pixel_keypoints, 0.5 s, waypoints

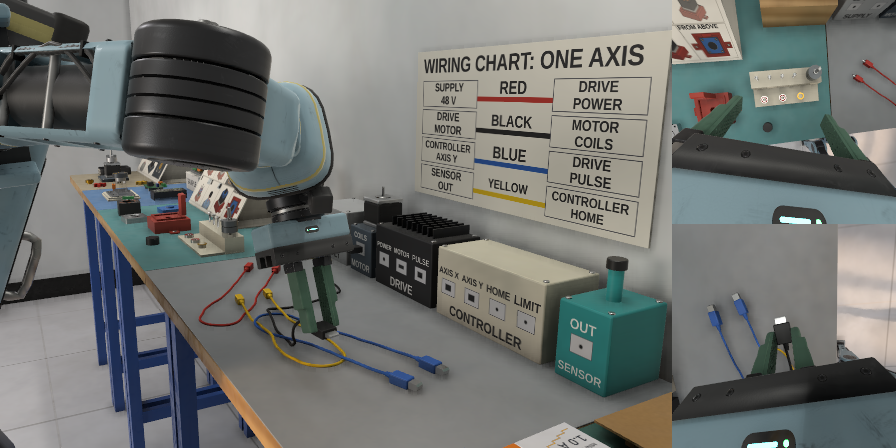R -20 114 730, 20 98 -6, -80 13 -58, 21. L -358 -160 1363, 42 87 27, 18 22 -96, 110. Base. Camera 350, 0 -98 -22

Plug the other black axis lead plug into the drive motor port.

R479468637508586656503592667 L313318500 B500500500
